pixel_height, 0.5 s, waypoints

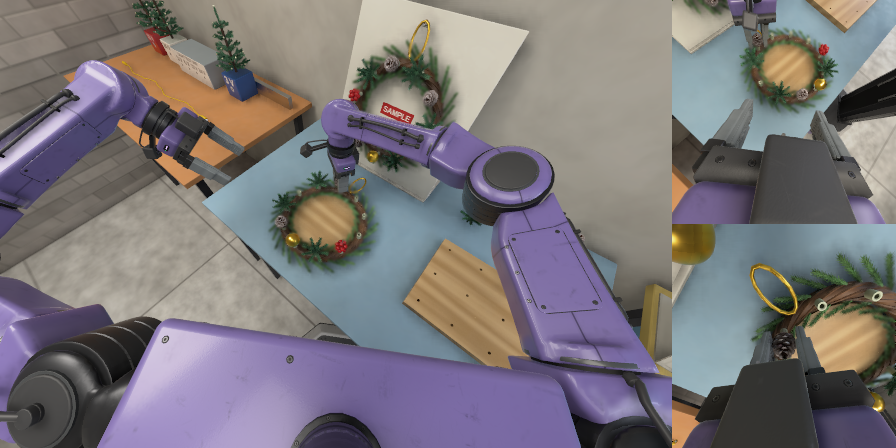R 13 513 451, 0 100 -1, 29 -1 -96, 33. L -239 365 380, 70 71 -7, -10 -1 -100, 84. Base. Camera 571, 0 86 52, 100 0 0

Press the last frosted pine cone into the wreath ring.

R339182060499500500510 L229162206 B500500500
